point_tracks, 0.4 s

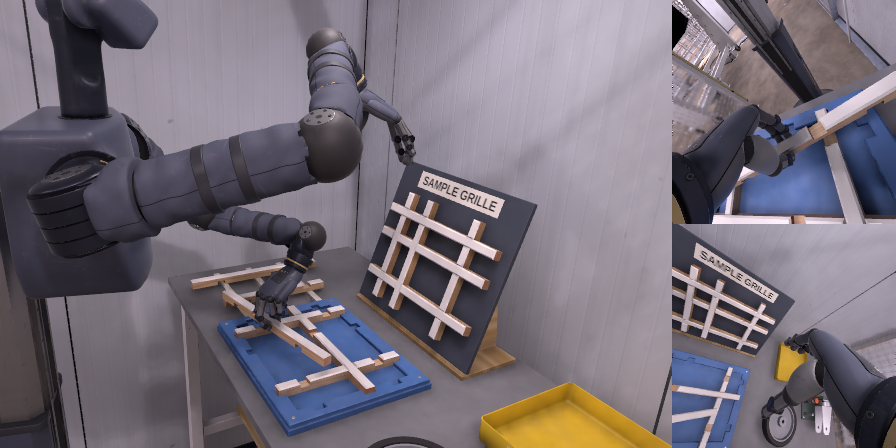R 75 -127 1052, -3 95 32, 97 -5 25, 96, tips 15 -12 123, 21 106 124, 4 106 125, -13 107 122, -28 104 102. L -152 230 1301, -4 94 33, 72 -20 66, 17, tips 14 -31 124, 24 -62 125, 6 -63 125, -10 -43 56, -22 -42 51. Camera 712, 3 -94 -33
0: (377.9, 92.7, 1.013)
1: (345.2, 157.3, 1.037)
2: (402.5, 156.0, 1.066)
3: (0.015, -0.012, 0.123)
4: (0.021, 0.106, 0.124)
5: (0.004, 0.106, 0.125)
6: (-0.013, 0.107, 0.122)
7: (-0.028, 0.104, 0.102)
10: (271.0, 273.9, 1.261)
11: (277.1, 317.6, 1.313)
12: (264.7, 322.5, 1.289)
13: (0.014, -0.031, 0.124)
14: (0.024, -0.062, 0.125)
15: (0.006, -0.063, 0.125)
16: (-0.010, -0.043, 0.056)
17: (-0.022, -0.042, 0.051)

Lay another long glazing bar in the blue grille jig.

0: (377.9, 92.9, 1.012)
1: (345.1, 157.5, 1.037)
2: (402.5, 156.2, 1.066)
10: (279.9, 290.7, 1.204)
11: (284.1, 337.5, 1.248)
12: (275.3, 339.7, 1.238)
13: (0.016, -0.049, 0.118)
14: (0.022, -0.054, 0.122)
15: (0.005, -0.054, 0.122)
17: (-0.021, -0.041, 0.051)
